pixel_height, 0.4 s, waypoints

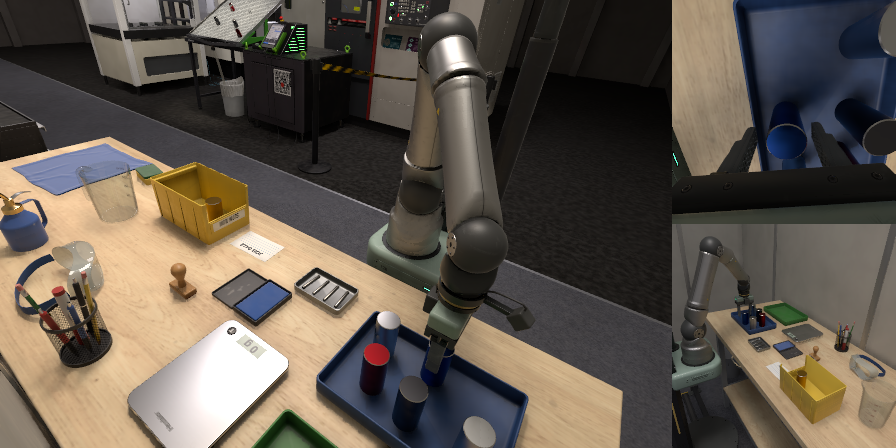R 205 501 387, 0 100 0, -59 0 -81, 63. Camera 578, 3 55 84, 100 -5 0

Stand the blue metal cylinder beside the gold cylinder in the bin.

R439352070500500500503
